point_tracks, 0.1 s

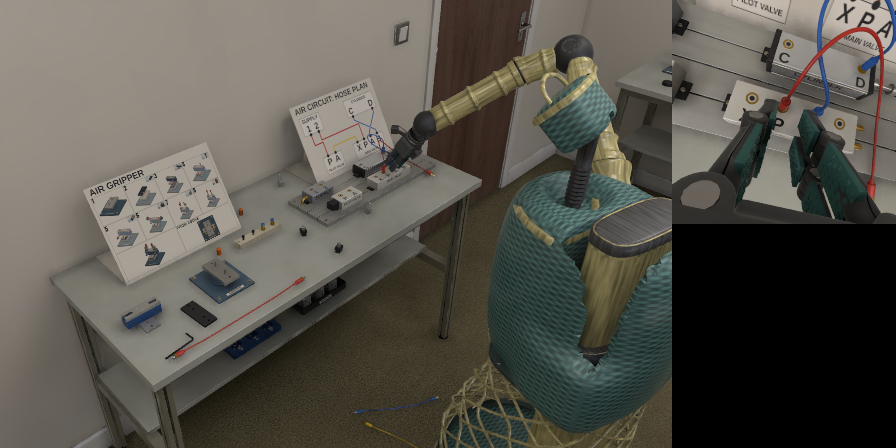R 205 -219 2237, -39 46 80, 71 -41 58, 24. Base. Camera 2029, 0 -82 -57
0: (409.1, 142.4, 2.141)
1: (388.8, 163.6, 2.224)
2: (396.9, 159.2, 2.250)
base: (0.000, 0.000, 0.000)

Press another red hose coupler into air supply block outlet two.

0: (411.3, 131.5, 2.135)
1: (394.7, 157.4, 2.213)
2: (402.5, 152.8, 2.239)
